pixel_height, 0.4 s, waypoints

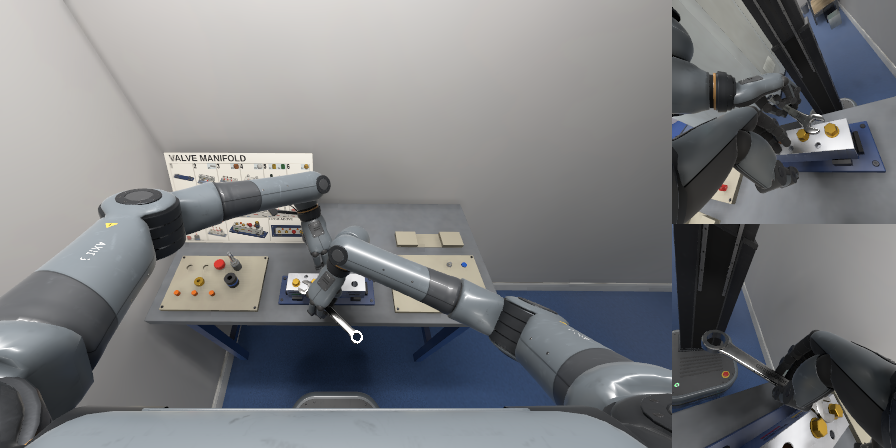R -24 681 246, 1 100 -1, -73 0 -68, 15, tips 16 31 124, 25 62 125, 6 63 124, -14 43 56. L -58 644 380, 0 100 0, -47 0 88, 32, tips 17 -23 123, 26 -71 125, 6 -71 124, -13 -40 67. Base. Head 0 52. Camera 752, 0 78 62, 100 0 0

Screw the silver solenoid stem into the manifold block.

R324304071500500500485t503518494i499491497m500490496r500500500 L315257108500500500501t500499500i500500500m500500500r500500500 B500500500 E500500
